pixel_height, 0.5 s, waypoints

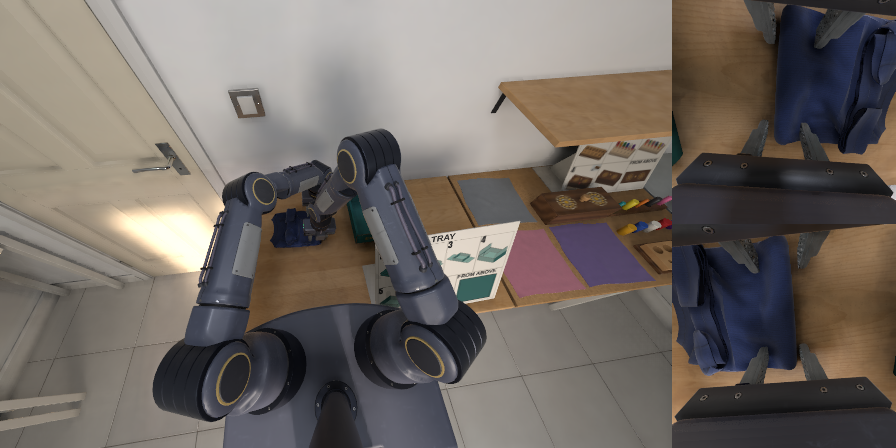R -73 788 429, -15 99 9, 98 14 14, 44. L -86 787 545, -13 99 -6, -98 -14 -14, 45. Base. Head -8 58. Camera 808, 0 85 53, 100 0 0

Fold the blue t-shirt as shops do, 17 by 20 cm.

R316237017500500500496 L314212016500500500495 B500500500 E500500
